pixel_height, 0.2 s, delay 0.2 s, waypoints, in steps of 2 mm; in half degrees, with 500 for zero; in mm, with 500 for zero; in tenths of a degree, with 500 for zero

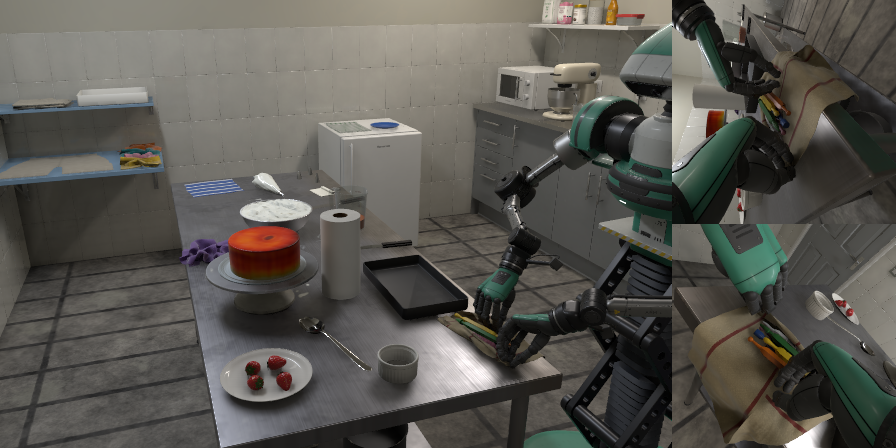R 391 738 1293, -4 100 -4, -75 -5 -66, 3, tips 15 37 124, 21 55 125, 4 56 125, -13 56 122, -27 58 109. L 384 736 1133, -56 80 -19, 33 0 -94, 4, tips 15 -38 125, 21 -57 125, 4 -56 125, -12 -56 121, -28 -58 109. Base. Camera 1594, 0 34 94, 100 1 0

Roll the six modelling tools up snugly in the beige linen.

R496324427500500500497t501507498i500497499m500499500r500496500l500494500 L512360427500500500501t500500500i501498501m500500500r500500501l500499500 B500500500
